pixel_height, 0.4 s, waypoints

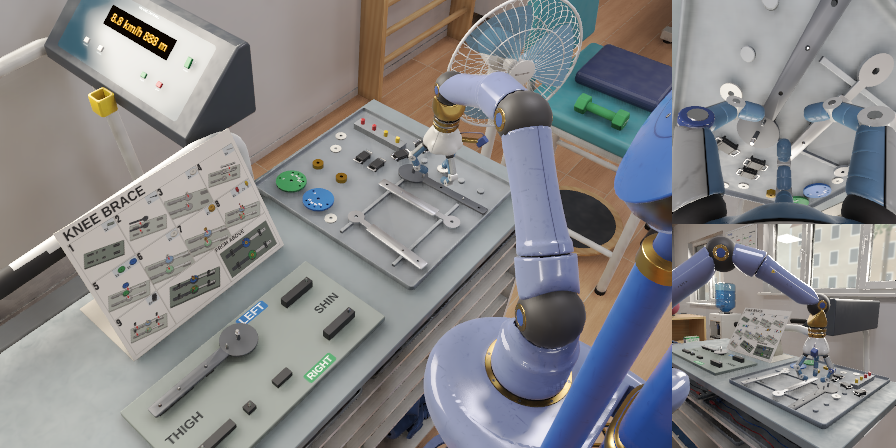R 261 1077 1213, 0 100 0, -64 0 -77, 47, tips 0 -32 133, 27 16 132, -27 16 132. Base. Camera 1138, 1 72 69, 100 -1 0

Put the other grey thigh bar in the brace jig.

R436191003500501500501t500500500i500500500m500500500 B500500500
